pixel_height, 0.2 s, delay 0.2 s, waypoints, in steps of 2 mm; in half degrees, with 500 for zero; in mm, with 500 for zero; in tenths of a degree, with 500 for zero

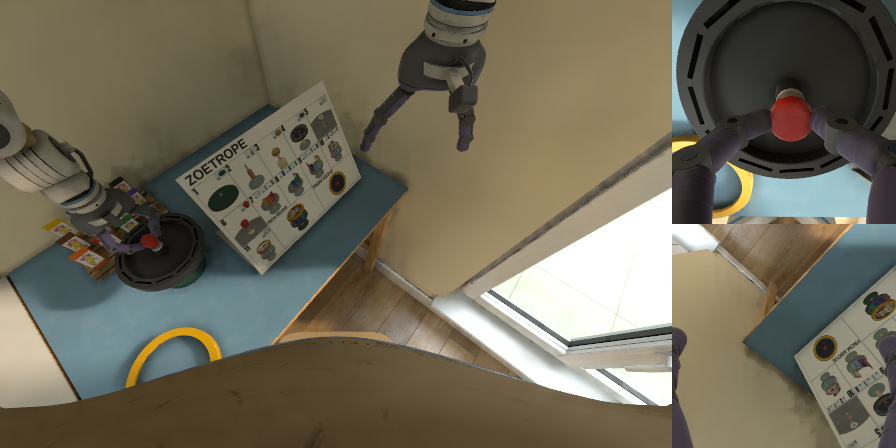R 120 283 305, 0 100 0, -100 0 0, 126, tips 0 -74 146, 0 74 147. L -405 502 251, 0 100 0, 60 0 80, 21, tips 0 24 145, 0 -14 146. Base. Camera 1386, 0 86 50, 100 0 0

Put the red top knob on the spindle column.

R414143552500500500500i500500500 L145238442500602500486t500467483i500545467 B500500501
